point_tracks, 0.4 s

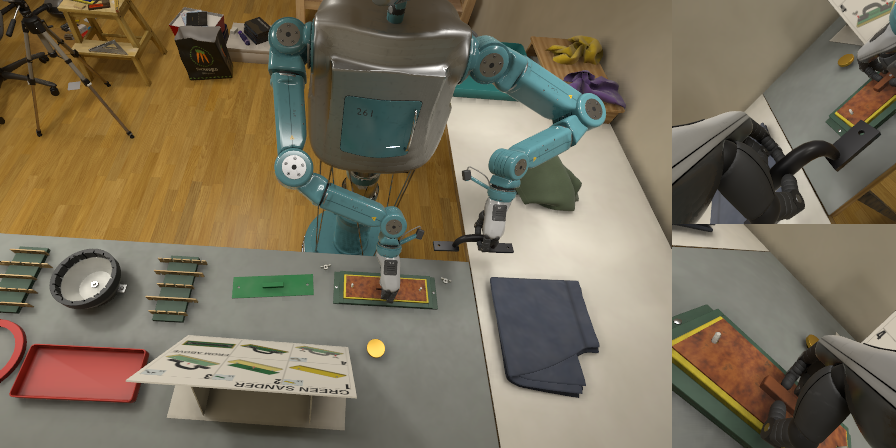R 143 187 1055, -6 52 85, -3 85 -52, 10, tips 17 27 106, 18 59 108, 6 43 74. L 384 46 1003, -6 52 85, 4 -85 52, 7, tips 17 -30 107, 18 -60 109, 6 -45 63. Base. Camera 1857, 6 -52 -85
0: (393.3, 271.3, 0.953)
1: (385.0, 283.8, 1.063)
2: (385.4, 293.6, 1.048)
3: (0.017, 0.027, 0.106)
4: (0.018, 0.059, 0.108)
5: (0.006, 0.043, 0.074)
10: (496.1, 216.1, 0.900)
11: (476.3, 235.6, 1.010)
12: (477.9, 244.3, 0.996)
13: (0.017, -0.030, 0.107)
14: (0.018, -0.060, 0.109)
15: (0.006, -0.045, 0.063)
base: (0.000, 0.000, 0.000)

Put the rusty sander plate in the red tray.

0: (393.3, 271.3, 0.953)
1: (385.1, 284.9, 1.061)
2: (385.4, 292.4, 1.050)
3: (0.017, 0.033, 0.104)
4: (0.019, 0.051, 0.105)
5: (0.006, 0.043, 0.073)
10: (496.3, 216.1, 0.900)
11: (476.6, 236.6, 1.008)
12: (477.7, 243.1, 0.997)
13: (0.019, -0.046, 0.098)
14: (0.023, -0.038, 0.094)
